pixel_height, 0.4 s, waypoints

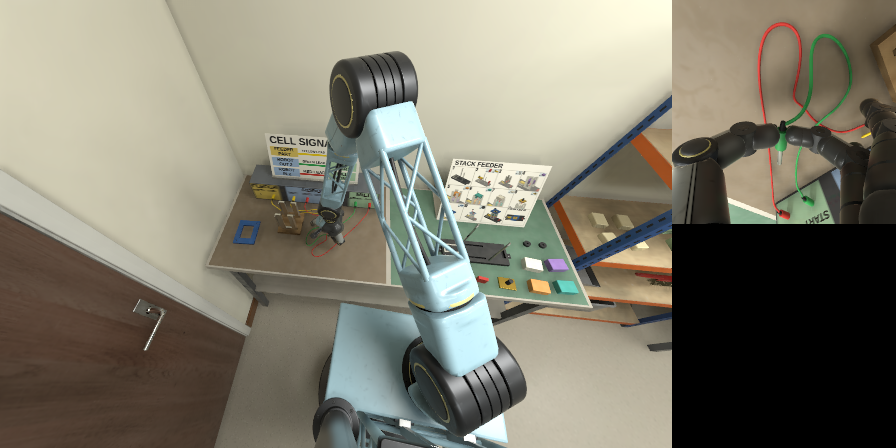R -23 938 555, -2 99 15, -64 -13 76, 5, tips 0 -17 156, 30 95 176, 0 11 159, -30 95 176. Camera 1009, 0 84 55, 100 0 0

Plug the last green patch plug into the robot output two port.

R331222068504451504495t500516491i500500500m500473482r500500500
